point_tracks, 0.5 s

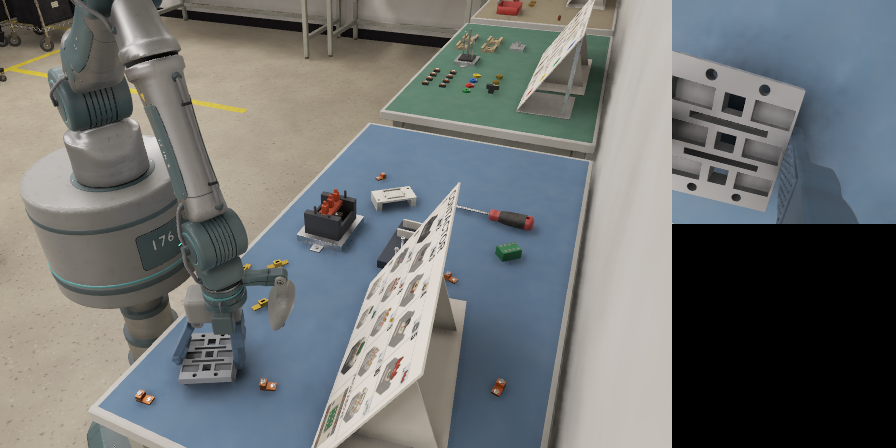R -171 226 917, 2 82 57, 100 -4 2, 83. Base. Camera 732, -2 -82 -57
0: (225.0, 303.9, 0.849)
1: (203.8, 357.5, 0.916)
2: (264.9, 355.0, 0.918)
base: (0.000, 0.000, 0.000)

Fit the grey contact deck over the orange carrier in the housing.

0: (227.3, 273.6, 0.844)
1: (208.7, 332.8, 0.905)
2: (264.7, 324.4, 0.919)
